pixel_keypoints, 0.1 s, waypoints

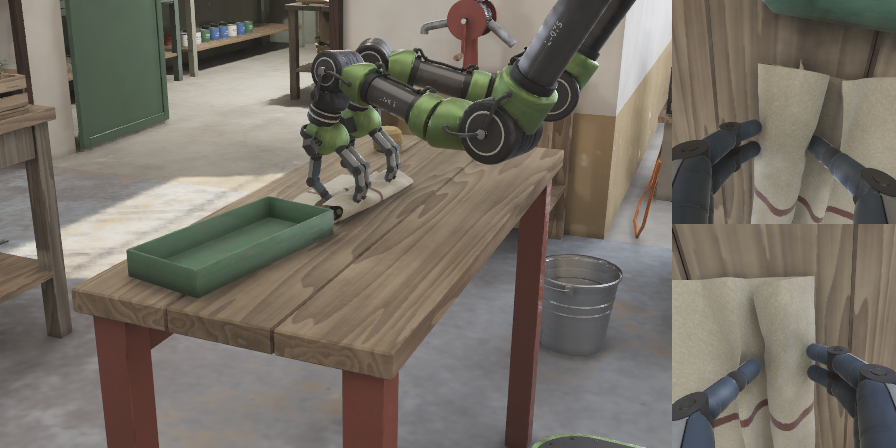R 81 -97 1739, 32 93 17, 84 -20 -50, 44, tips 0 -31 146, 12 30 147, -12 30 147. L 16 -52 1611, 32 93 16, -84 20 50, 43, tips 0 31 145, 12 -30 147, -12 -30 146. Base. Camera 511, -1 -94 -33

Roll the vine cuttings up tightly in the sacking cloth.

R518344501524435501555421499t500498500i500502500m500502500 L485369502493465501524451499t500502500i500498500m500498500 B500500500
